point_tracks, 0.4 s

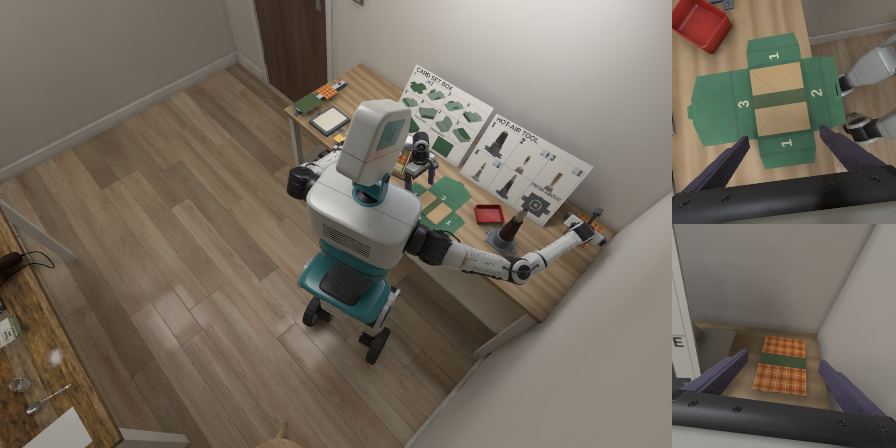R 1005 12 1497, 60 -8 80, 63 66 -41, 128. L 367 -148 1625, 16 65 74, -76 56 -33, 128. Base. Camera 1365, -1 -52 -85
0: (583.1, 228.6, 1.402)
1: (568.8, 214.0, 1.528)
2: (602.2, 238.3, 1.467)
10: (419.4, 168.2, 1.535)
11: (407.3, 198.3, 1.600)
12: (430.5, 180.3, 1.649)
base: (0.000, 0.000, 0.000)

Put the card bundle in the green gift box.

0: (583.1, 228.6, 1.402)
1: (568.7, 214.0, 1.528)
2: (602.2, 238.3, 1.467)
10: (419.1, 165.8, 1.528)
11: (402.4, 192.7, 1.606)
12: (425.6, 174.9, 1.655)
